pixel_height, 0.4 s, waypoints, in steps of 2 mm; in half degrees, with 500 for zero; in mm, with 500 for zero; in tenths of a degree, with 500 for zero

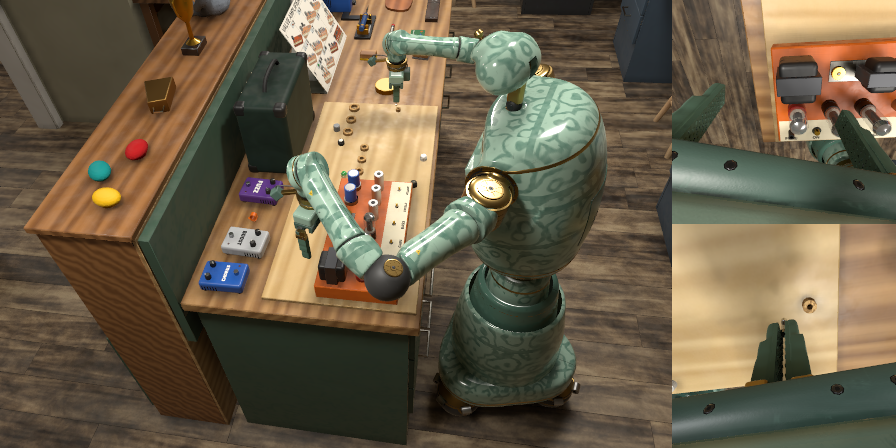R 112 1187 1689, -1 100 0, 11 0 99, 5. L -129 1036 931, 0 100 0, 44 0 90, 110. Base. Camera 2079, -6 73 68, 100 8 0

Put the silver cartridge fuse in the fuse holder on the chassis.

R389110472499485498495 L317235521 B500500500
